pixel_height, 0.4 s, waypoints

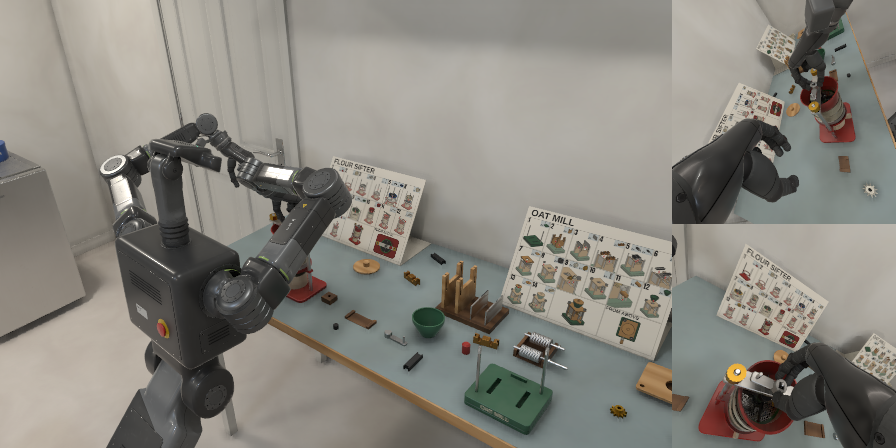R -189 742 1497, -1 100 8, 81 -4 58, 14, tips 14 32 124, 24 62 125, 5 61 125, -10 43 56, -22 42 51. L -340 685 1657, 0 100 0, -98 0 18, 36, tips 15 -21 125, 24 -72 126, 6 -72 125, -10 -40 66, -22 -39 60. Base. Camera 991, -3 46 89, 100 6 0

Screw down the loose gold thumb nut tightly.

R287219245500500500486t501511497i499494498m500496498r500500500l500500500 L244183306500500500501t500500500i500501500m500500500r500500500l501500500 B500500500
